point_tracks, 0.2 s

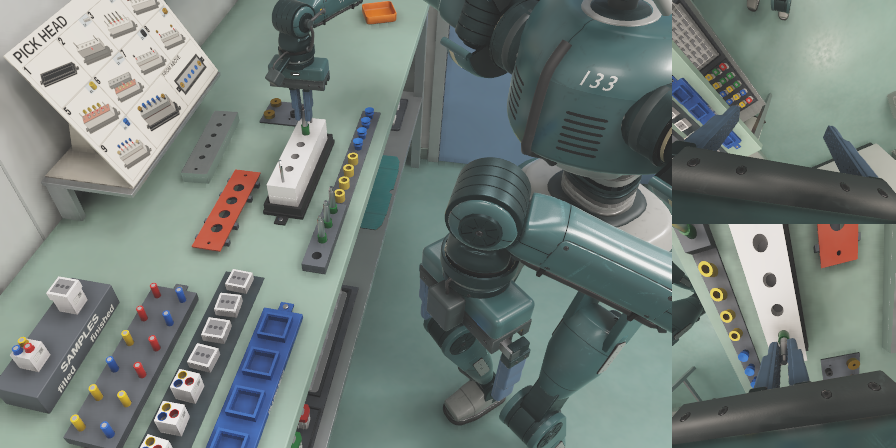R -67 -228 1246, 5 71 70, -97 -13 21, 11. L 138 131 649, 6 71 70, 51 59 -63, 110. Base. Camera 822, -6 -71 -70
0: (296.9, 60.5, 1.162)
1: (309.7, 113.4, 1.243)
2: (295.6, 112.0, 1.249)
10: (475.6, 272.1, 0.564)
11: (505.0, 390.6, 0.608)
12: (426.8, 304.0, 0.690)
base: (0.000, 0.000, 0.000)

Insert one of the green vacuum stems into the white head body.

0: (296.8, 62.4, 1.165)
1: (307.2, 114.7, 1.247)
2: (297.9, 113.7, 1.252)
10: (475.4, 271.8, 0.564)
11: (504.8, 390.3, 0.608)
12: (426.8, 303.8, 0.690)
